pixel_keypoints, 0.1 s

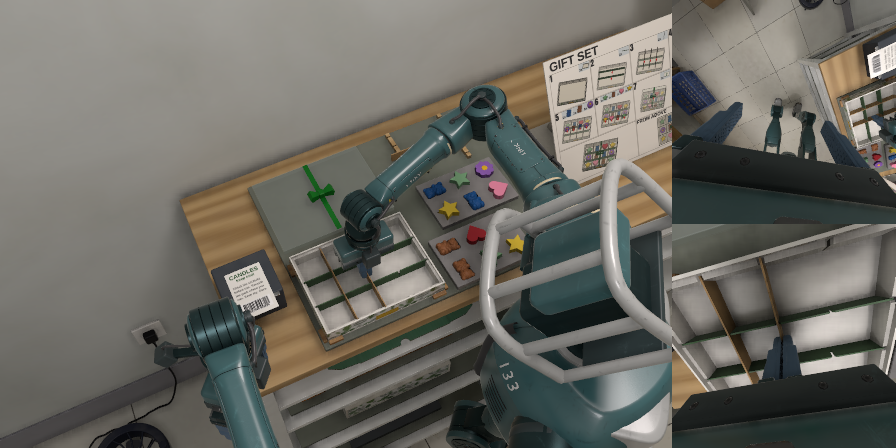R 61 96 1460, 7 58 81, 91 -37 19, 1. L -128 245 1015, 7 58 81, 26 -80 54, 110. Base. Camera 2147, -7 -58 -81

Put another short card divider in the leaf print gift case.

R526521502525572502532568501 L395699500
